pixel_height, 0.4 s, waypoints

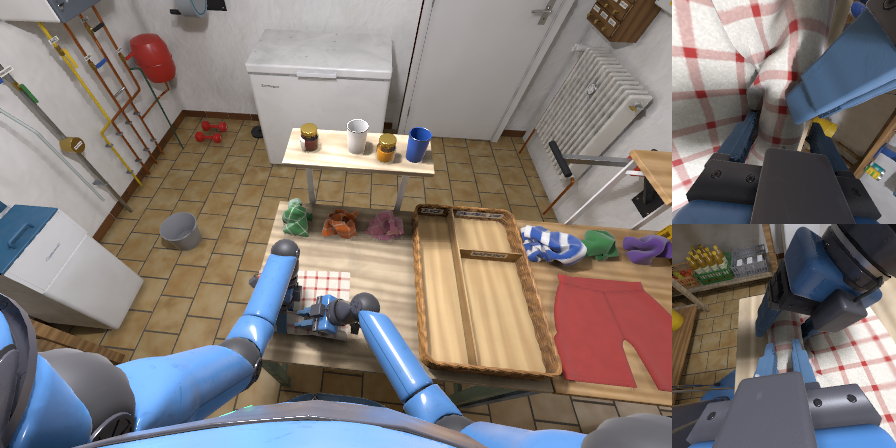R -100 850 273, -76 64 8, 10 0 100, 23. L -152 880 281, -6 82 -56, -8 -57 -82, 75. Base. Head 6 54. Camera 918, 0 81 59, 100 0 0

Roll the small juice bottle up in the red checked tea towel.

R301318066500500500499 L284314050506500499501 B500500500
